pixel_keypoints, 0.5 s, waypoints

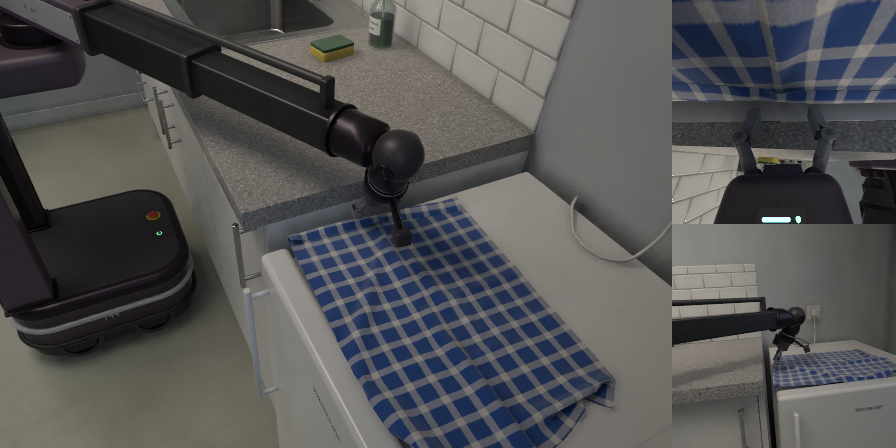R 66 -26 922, -11 36 93, -94 25 -21, 52. Camera 1473, 3 -75 -66

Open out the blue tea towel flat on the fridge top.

R555429517551486502530493507
